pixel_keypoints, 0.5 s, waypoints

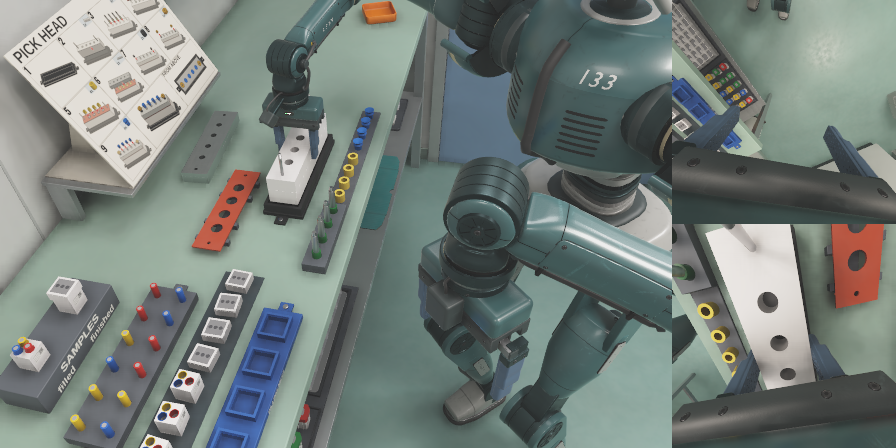R -77 -152 1240, 6 70 71, -97 -13 21, 58. L 137 130 649, 6 71 70, 51 59 -63, 110. Base. Camera 822, -6 -71 -70

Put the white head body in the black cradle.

R456320504478396505447390503 L638571499 B500500500
